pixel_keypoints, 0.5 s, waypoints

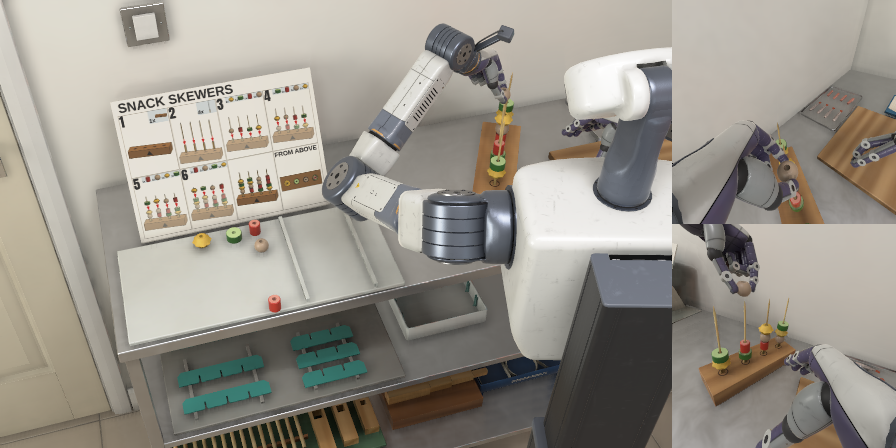R 512 -153 1747, -47 65 60, -30 -75 59, 96, tips 15 -12 123, 21 106 124, 4 106 125, -13 107 122, -28 104 102. L 346 -273 1739, 50 69 52, -21 68 -70, 10, tips 15 -30 125, 15 -66 125, 7 -44 66, -10 -41 59, -21 -40 53. Base. Camera 1261, -1 -72 -69

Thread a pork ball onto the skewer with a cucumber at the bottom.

R781326500 L643242504666314506667306501t500494499i501506499m500500500r500500500l500500500 B500500500
